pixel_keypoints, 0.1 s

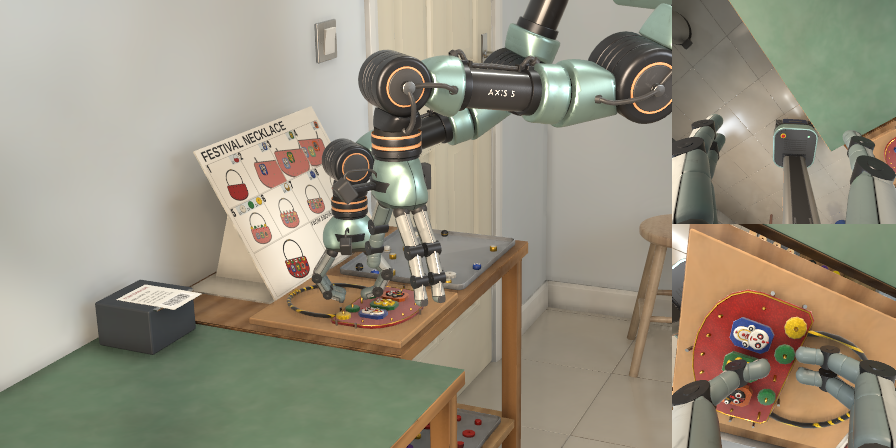R 28 126 1867, 4 96 29, -100 2 7, 24, tips 0 -22 129, 12 19 131, -12 19 131. L 78 60 1362, 5 96 29, -41 -25 88, 126, tips 0 75 145, 12 -74 147, -12 -74 147. Base. Camera 699, -4 -96 -29

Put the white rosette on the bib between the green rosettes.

R523498508540599508511601508t500501500i500500500m500500500 L560430500 B500500500
